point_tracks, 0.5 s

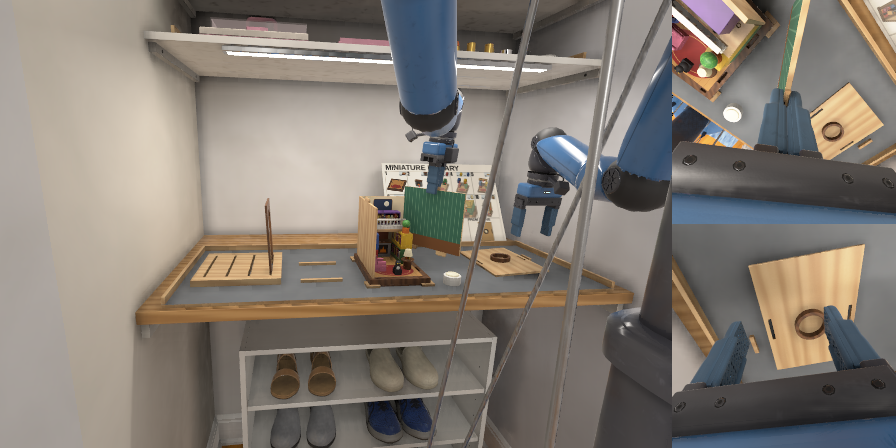R 509 17 922, -4 95 30, -99 1 -16, 76. L 263 -95 956, -9 95 29, 74 -13 66, 4. Base. Camera 328, 2 -98 -22
0: (539.9, 184.2, 0.886)
1: (546.7, 229.4, 0.930)
2: (513.5, 229.9, 0.915)
10: (440.0, 142.8, 0.922)
11: (434.9, 187.7, 0.964)
12: (429.9, 188.3, 0.948)
base: (0.000, 0.000, 0.000)

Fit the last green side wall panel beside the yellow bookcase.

0: (539.8, 184.2, 0.886)
1: (546.5, 229.3, 0.929)
2: (513.5, 229.9, 0.915)
10: (436.5, 142.5, 0.883)
11: (433.4, 189.6, 0.923)
12: (426.4, 189.8, 0.915)
